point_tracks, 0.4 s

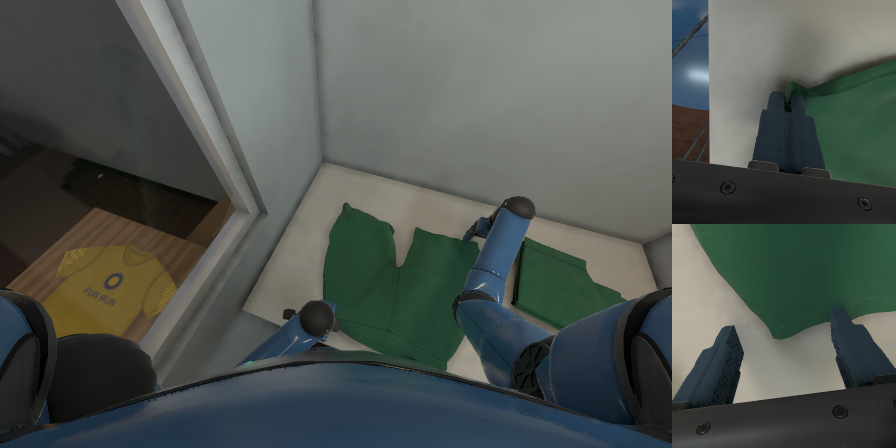R 499 64 862, 3 46 89, -94 -29 18, 71. L -29 296 744, 6 40 92, 33 -87 36, 3. Base. Head 0 57. Camera 811, 0 -54 -84
0: (495.5, 225.9, 0.755)
1: (490.3, 245.1, 0.854)
2: (463.3, 237.3, 0.870)
10: (321.2, 319.1, 0.634)
11: (326.9, 316.7, 0.748)
12: (324.3, 324.4, 0.739)
base: (0.000, 0.000, 0.000)
head: (-0.001, 0.999)

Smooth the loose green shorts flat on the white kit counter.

0: (490.3, 230.4, 0.778)
1: (485.4, 248.3, 0.877)
2: (460.0, 240.9, 0.893)
10: (321.3, 319.0, 0.634)
11: (326.9, 317.0, 0.748)
12: (324.4, 324.3, 0.740)
head: (-0.002, 0.999)
